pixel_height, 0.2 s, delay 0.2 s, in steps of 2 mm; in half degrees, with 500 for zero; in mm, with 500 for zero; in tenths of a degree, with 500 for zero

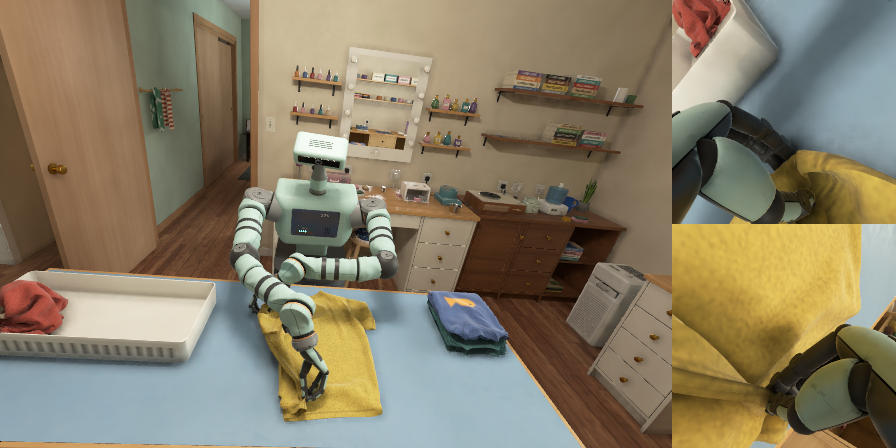R 4 685 500, -27 76 -60, 94 34 1, 0, tips 11 38 102, 18 42 105, 3 44 104. L -164 701 808, 1 100 -1, 99 -1 15, 24, tips 13 -22 103, 18 -57 105, 4 -60 105. Base. Camera 1514, 5 41 91, 99 -11 0

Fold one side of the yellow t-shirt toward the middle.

R305394415t508533477i496475484m501489494 L263309406500500500476t505462483i499527489m500517494 B500500500
